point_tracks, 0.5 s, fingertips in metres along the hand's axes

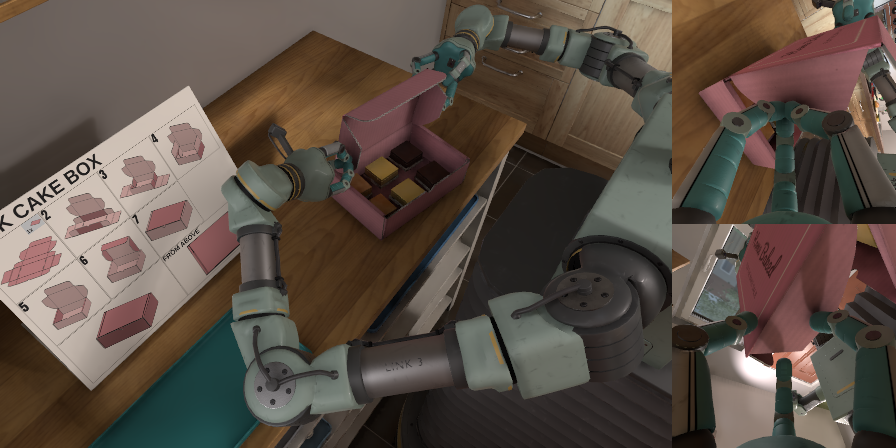R 192 -267 1048, -49 69 -52, 86 48 -17, 56, tips 0 -36 146, 31 18 146, -31 18 146. L 15 -108 964, 57 -27 78, 29 -82 -49, 0, tips 0 7 147, 5 -2 147, -5 -2 146. Base. Camera 1686, 1 -62 -78
0: (455.5, 55.1, 1.111)
1: (415.5, 79.0, 1.055)
2: (450.0, 95.9, 1.042)
3 thumb: (0.000, -0.036, 0.146)
4 index: (0.031, 0.018, 0.146)
5 middle: (-0.031, 0.018, 0.146)
10: (301.9, 176.2, 0.871)
11: (344.8, 158.2, 0.959)
12: (341.5, 167.9, 0.969)
13 thumb: (0.000, 0.007, 0.147)
14 index: (0.005, -0.002, 0.147)
15 middle: (-0.005, -0.002, 0.146)
base: (0.000, 0.000, 0.000)

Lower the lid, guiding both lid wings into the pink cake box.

0: (454.4, 60.6, 1.102)
1: (414.0, 85.1, 1.045)
2: (448.2, 103.7, 1.036)
4 index: (0.031, 0.018, 0.147)
5 middle: (-0.032, 0.018, 0.146)
10: (312.2, 175.9, 0.876)
11: (356.6, 150.3, 0.956)
12: (348.1, 175.2, 0.982)
13 thumb: (0.000, -0.016, 0.131)
14 index: (-0.025, 0.014, 0.121)
15 middle: (0.023, 0.013, 0.122)
